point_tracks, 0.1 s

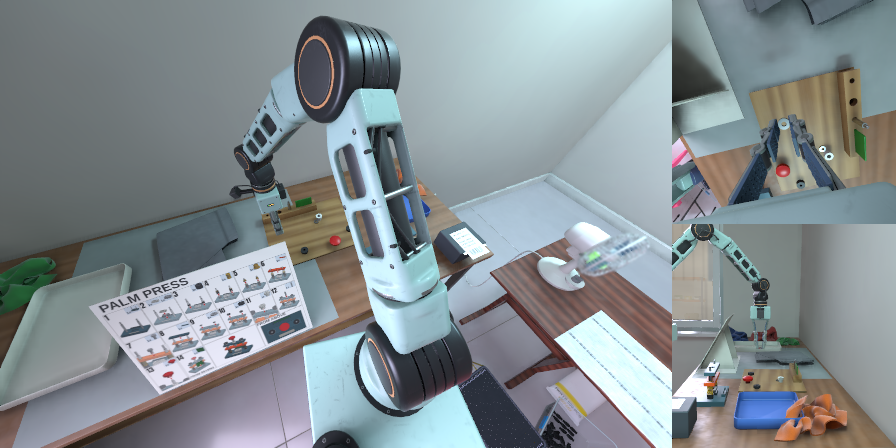R -196 9 754, 0 62 78, -39 -72 57, 19. Base. Camera 736, 0 -63 -78
0: (268.4, 200.6, 0.660)
1: (278.1, 229.9, 0.743)
2: (275.3, 221.5, 0.765)
base: (0.000, 0.000, 0.000)

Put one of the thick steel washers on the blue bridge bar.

0: (281.1, 195.6, 0.646)
1: (288.8, 224.0, 0.734)
2: (287.2, 219.7, 0.746)
